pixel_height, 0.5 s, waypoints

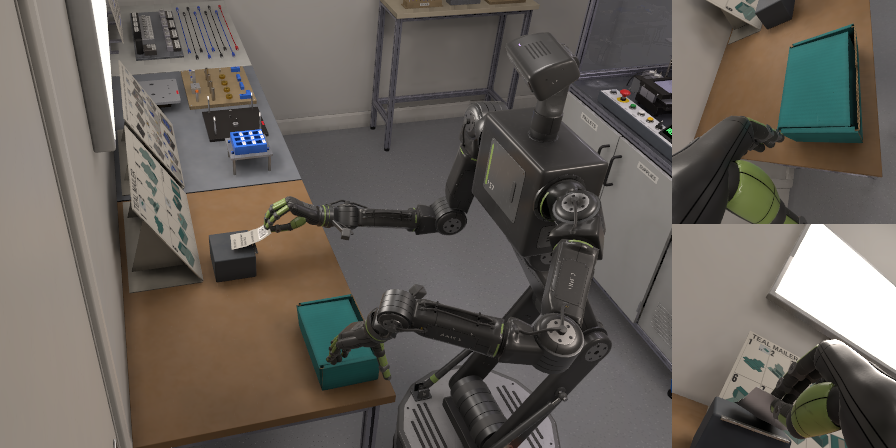R -133 1157 1529, -85 43 -30, -45 -89 1, 0, tips 16 41 123, 21 52 124, 4 50 125, -12 50 121, -28 49 110. L 103 1129 1024, 13 99 -10, 77 -16 -61, 96, tips 15 12 123, 21 -104 125, 4 -106 125, -12 -107 122, -28 -104 102. Base. Camera 1278, 2 60 80, 100 -4 0

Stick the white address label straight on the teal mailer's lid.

R275214157500500500500t500508497i500493497m501494497r499500500l500500500 L363363149500500500499t500500500i500499500m500501500l500500500 B500500500
